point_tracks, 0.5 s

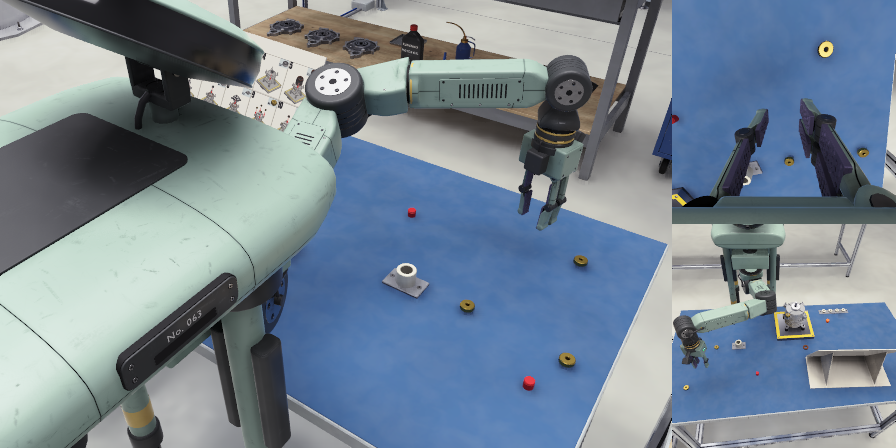R 358 -24 1136, 0 80 61, 63 47 -61, 38. Base. Camera 796, 0 -79 -61
0: (549.2, 151.7, 1.063)
1: (522.1, 202.4, 1.154)
2: (548.7, 217.2, 1.118)
base: (0.000, 0.000, 0.000)

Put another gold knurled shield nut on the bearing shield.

0: (597.3, 179.4, 1.090)
1: (566.8, 226.4, 1.182)
2: (595.8, 242.2, 1.145)
